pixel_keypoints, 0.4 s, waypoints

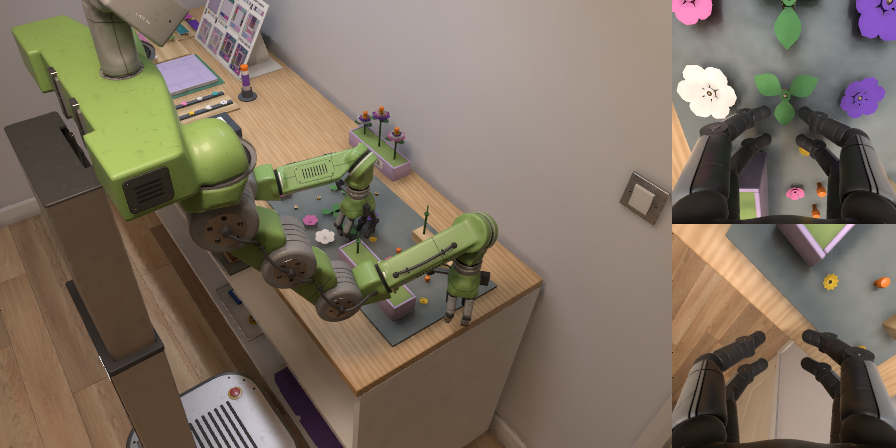R 280 198 1377, 0 72 69, 19 -68 71, 40, tips 18 -28 147, 18 28 146, -18 28 147, -18 -28 146. L 56 26 1644, -1 72 69, 83 -38 40, 30, tips 18 23 147, 18 -23 146, -18 -23 147, -18 23 146. Base. Camera 1180, 0 -72 -69

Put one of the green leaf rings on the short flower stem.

R627575500618643498619609502t500501500i500500500m500500500r500500500 L520464499527506500511518498t500500500i500499500m500500500r500500500 B500500500
